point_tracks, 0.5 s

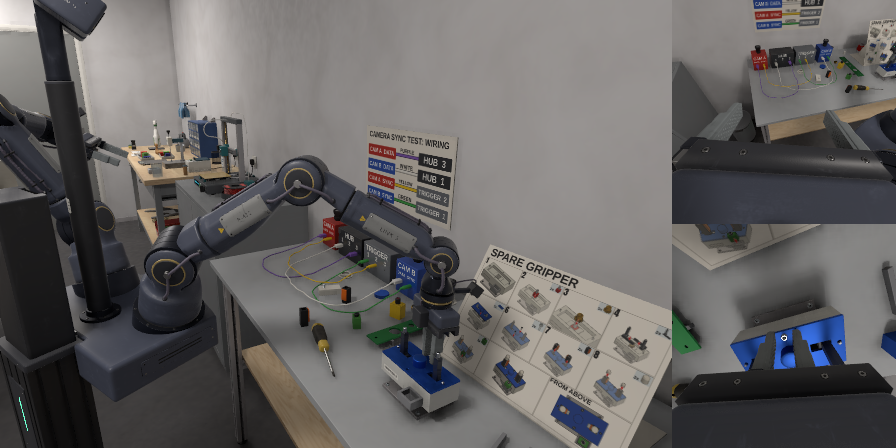R 204 278 928, -2 95 30, 31 29 -91, 22. L -677 -207 1358, 87 35 34, 22 35 -91, 110. Base. Camera 1497, 0 -95 -30
0: (435.2, 302.4, 0.893)
1: (425.4, 347.5, 0.947)
2: (435.3, 358.5, 0.909)
10: (77.5, 140.9, 1.316)
11: (113.7, 161.2, 1.298)
12: (123.4, 152.6, 1.417)
base: (0.000, 0.000, 0.000)

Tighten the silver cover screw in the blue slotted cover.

0: (435.5, 298.0, 0.889)
1: (426.3, 344.4, 0.940)
2: (435.9, 353.2, 0.910)
